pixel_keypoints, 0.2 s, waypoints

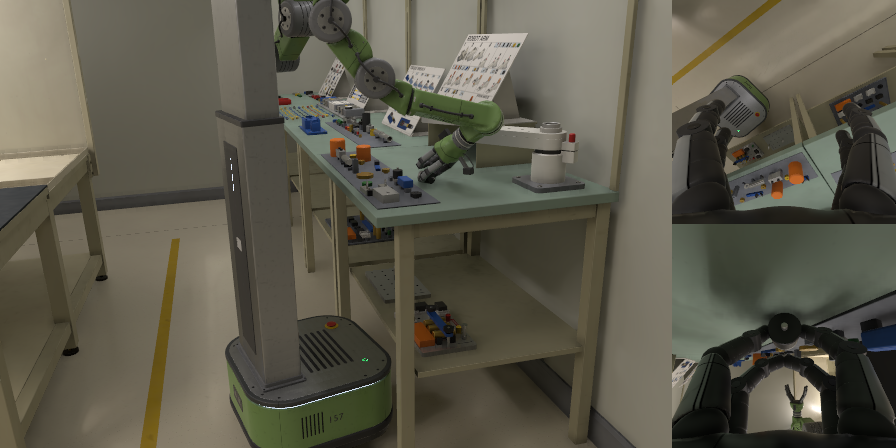R 257 -151 1690, -50 47 72, -72 24 -65, 27, tips 19 -20 147, 18 23 147, -18 5 141, -18 -6 141. L -326 -443 2111, 5 95 30, 33 -30 90, 126, tips 18 74 147, 18 -74 147, -18 -74 147, -18 74 147. Base. Camera 1196, -4 -95 -30

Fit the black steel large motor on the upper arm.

R613379500591416496584418502t500521492i500469487m500488494r500511495 L405262500417310500398317500 B500500500
